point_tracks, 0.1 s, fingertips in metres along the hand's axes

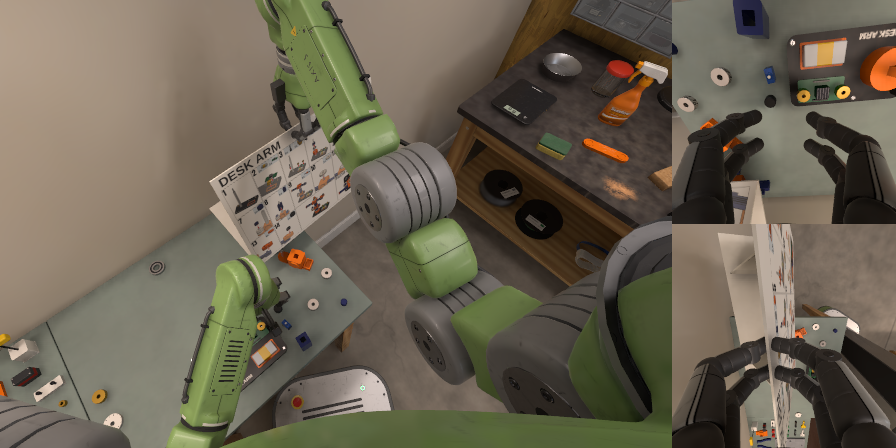R -64 -184 651, -1 49 87, 68 64 -35, 0, tips 18 -19 143, 18 -7 139, -18 -6 140, -18 -18 143. L -172 190 764, -8 38 92, -83 49 -27, 48, tips 18 32 147, 18 -33 146, -18 -32 146, -18 33 146. Base. Camera 862, 0 -49 -87
0: (297.7, 78.2, 0.547)
1: (299.8, 128.4, 0.655)
2: (306.3, 133.8, 0.648)
3 thumb: (0.018, -0.019, 0.143)
4 index: (0.018, -0.007, 0.139)
5 middle: (-0.018, -0.006, 0.140)
6 ring: (-0.018, -0.018, 0.143)
10: (254.2, 295.2, 0.653)
11: (248.5, 312.3, 0.755)
12: (274.5, 296.0, 0.773)
13 thumb: (0.018, 0.032, 0.147)
14 index: (0.018, -0.033, 0.146)
15 middle: (-0.018, -0.032, 0.146)
16 ring: (-0.018, 0.033, 0.146)
base: (0.000, 0.000, 0.000)

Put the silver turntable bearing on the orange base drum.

0: (297.5, 77.9, 0.546)
1: (299.7, 128.1, 0.654)
2: (306.2, 133.5, 0.647)
3 thumb: (0.018, 0.001, 0.133)
4 index: (0.019, -0.030, 0.121)
5 middle: (-0.017, -0.032, 0.119)
6 ring: (-0.017, 0.017, 0.123)
10: (239.0, 293.7, 0.652)
11: (235.4, 311.5, 0.753)
12: (261.7, 295.2, 0.772)
16 ring: (-0.018, 0.032, 0.146)
